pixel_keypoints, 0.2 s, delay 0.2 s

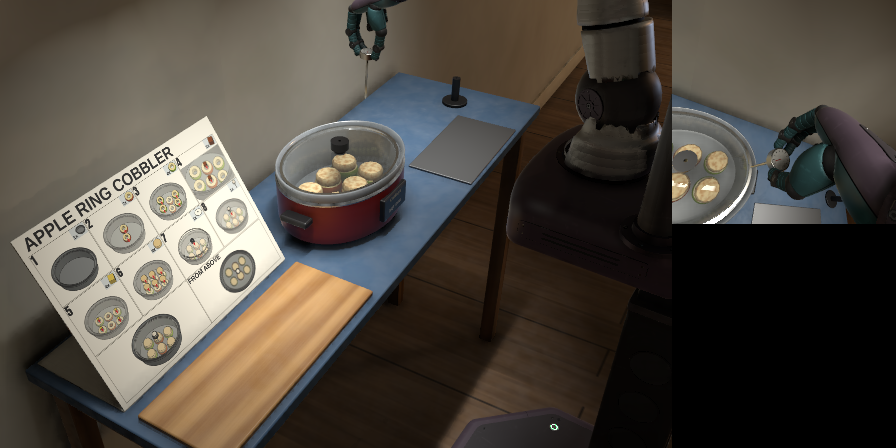R 60 -332 1437, 2 81 59, -68 -42 60, 23, tips 15 26 124, 23 64 125, 6 64 125, -10 43 56, -22 42 51. Base. Camera 890, -2 -81 -59

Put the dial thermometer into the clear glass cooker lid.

R503177457509276462498269456t501510498i499495499m500495499r500500500l500500500
